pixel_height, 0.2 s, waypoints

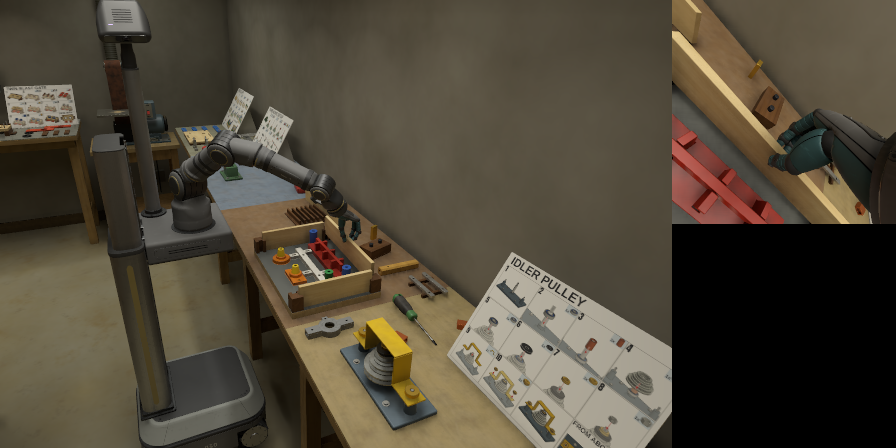R 51 656 1305, -4 100 -3, 89 5 45, 7, tips 13 29 105, 18 48 105, 3 48 105. Base. Camera 765, 1 42 91, 100 -2 0

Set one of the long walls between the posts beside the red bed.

R347239101501500501493t501517494i500492497m501491496 B500500500
